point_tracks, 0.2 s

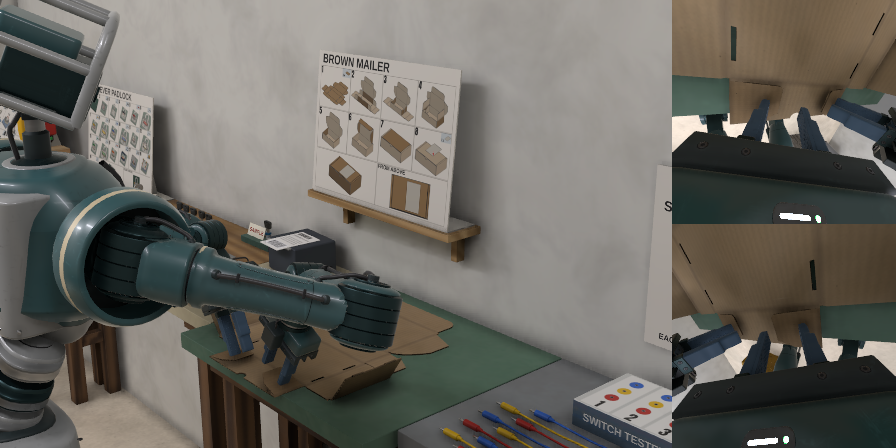R -102 247 1685, -27 74 62, 56 64 -53, 41. L -173 222 1769, 31 95 -9, 53 -25 -81, 40. Base. Camera 768, -2 -95 -30
0: (292.4, 318.8, 1.611)
1: (266.5, 353.8, 1.701)
2: (285.1, 378.9, 1.669)
10: (219.5, 282.5, 1.779)
11: (246.8, 343.3, 1.744)
12: (231.6, 348.1, 1.793)
base: (0.000, 0.000, 0.000)

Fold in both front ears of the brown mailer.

0: (292.5, 311.0, 1.605)
1: (266.7, 347.2, 1.694)
2: (285.3, 372.0, 1.662)
10: (218.2, 274.8, 1.776)
11: (245.4, 335.7, 1.742)
12: (230.2, 340.5, 1.791)
